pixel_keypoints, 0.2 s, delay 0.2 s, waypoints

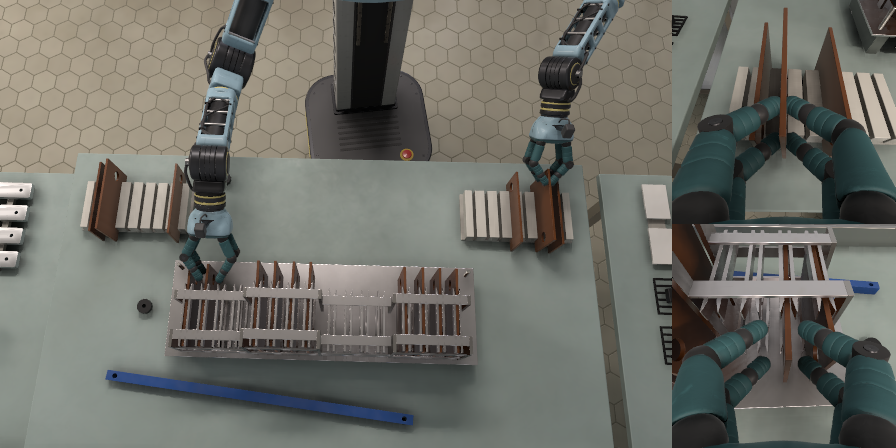R -249 96 1138, -6 95 29, -100 -6 -1, 24, tips 19 -21 131, 19 19 129, -19 21 131, -19 -21 131. L 455 -100 1243, -3 96 29, -100 -3 -3, 0, tips 19 7 130, 19 -8 130, -19 -7 131, -19 7 130. Base. Camera 1243, -1 -31 -95

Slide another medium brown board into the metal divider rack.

R377432510392520510365518510t500500499i500511503m500501500r500499500 L719337459708423461718423460t500475484i500535473m500535472r500465473 B500500500
